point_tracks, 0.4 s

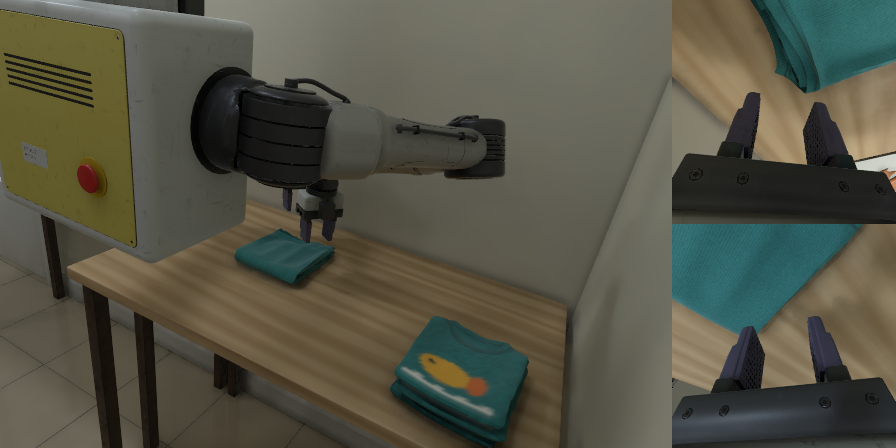R -45 23 1019, -13 91 40, 90 -7 44, 44. L -104 -54 1175, -13 91 39, -89 7 -45, 44. Base. Camera 533, 12 -91 -40
0: (321.3, 184.1, 0.971)
1: (302.6, 234.1, 1.005)
2: (328.0, 232.0, 1.033)
10: (300.3, 159.2, 1.128)
11: (284.6, 203.3, 1.161)
12: (306.9, 202.2, 1.189)
base: (0.000, 0.000, 0.000)

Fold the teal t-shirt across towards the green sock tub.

0: (317.7, 189.1, 0.954)
1: (296.2, 237.6, 0.994)
2: (323.8, 239.2, 1.009)
10: (306.7, 163.1, 1.119)
11: (288.2, 205.3, 1.160)
12: (311.9, 207.3, 1.175)
